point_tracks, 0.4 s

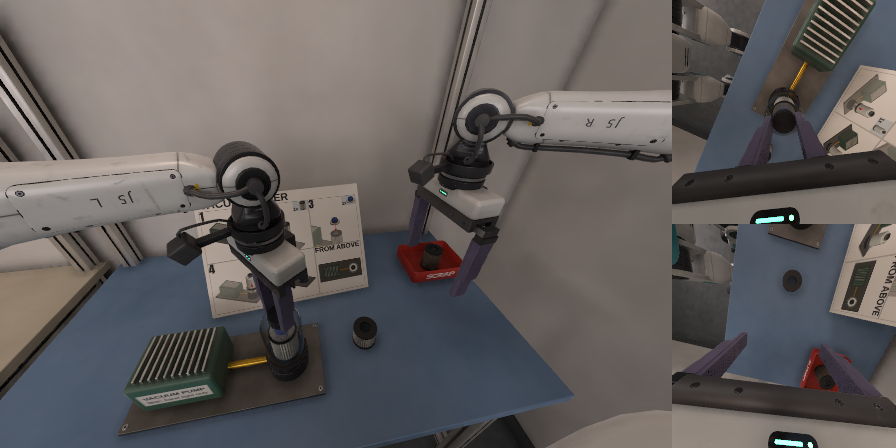R 189 74 436, 0 83 55, -27 -53 80, 128. L -101 158 395, 0 83 56, -74 -38 56, 39. Base. Camera 521, 0 -83 -56
0: (449.6, 207.1, 0.370)
1: (459.2, 290.2, 0.377)
2: (411.1, 238.5, 0.495)
10: (266.1, 263.2, 0.328)
11: (268.1, 303.2, 0.411)
12: (287.8, 323.3, 0.379)
base: (0.000, 0.000, 0.000)

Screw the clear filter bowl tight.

0: (449.6, 207.1, 0.369)
1: (459.2, 290.2, 0.377)
2: (411.1, 238.4, 0.495)
10: (266.2, 262.9, 0.329)
11: (281.3, 301.3, 0.415)
12: (273.4, 325.8, 0.375)
